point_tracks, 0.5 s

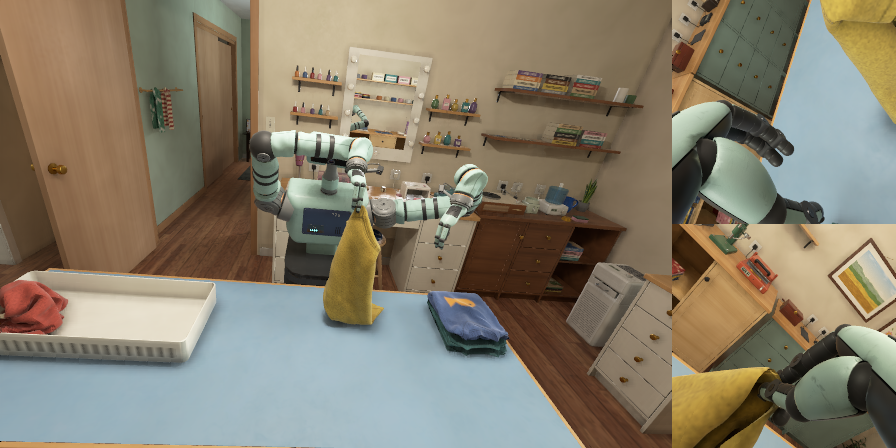R 58 -45 861, -12 99 9, -2 9 -100, 0, tips 21 42 103, 18 48 107, 4 31 99. L 322 52 916, -6 88 47, 59 -35 73, 43, tips 13 -11 104, 18 -67 105, 3 -68 105. Base. Camera 1514, 11 -91 -41
0: (361.0, 164.8, 0.850)
1: (355.3, 207.0, 0.871)
2: (355.6, 207.2, 0.851)
3: (0.021, 0.042, 0.103)
4: (0.018, 0.048, 0.107)
5: (0.004, 0.031, 0.099)
10: (450.6, 204.2, 0.859)
11: (444.3, 236.1, 0.939)
12: (437.4, 244.3, 0.893)
13: (0.013, -0.011, 0.104)
14: (0.018, -0.067, 0.105)
15: (0.003, -0.068, 0.105)
base: (0.000, 0.000, 0.000)

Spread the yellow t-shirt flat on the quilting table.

0: (356.1, 175.4, 0.837)
1: (349.5, 217.6, 0.861)
2: (349.0, 218.2, 0.841)
3: (0.020, 0.074, 0.079)
4: (0.015, 0.016, 0.089)
5: (0.004, 0.031, 0.098)
10: (450.6, 204.2, 0.859)
11: (444.3, 236.2, 0.939)
12: (437.4, 244.3, 0.893)
